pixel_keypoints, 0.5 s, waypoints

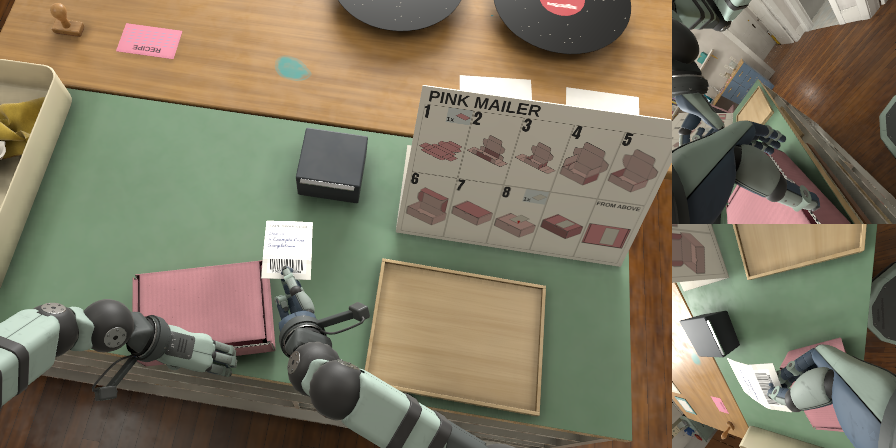R -74 80 970, -35 -84 42, 2 44 90, 0, tips 12 32 104, 20 42 105, 6 41 105, -8 36 48. L -215 226 994, -1 38 93, -99 -12 4, 75, tips 13 4 105, 17 -83 105, 3 -83 105, -10 -83 102. Base. Camera 1100, 1 -38 -92

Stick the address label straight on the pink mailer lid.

R477680501t500508497i499496499m499497498r500500500 L353694531340709527396721528t500499500i501501500m500500500r500499500 B500500500
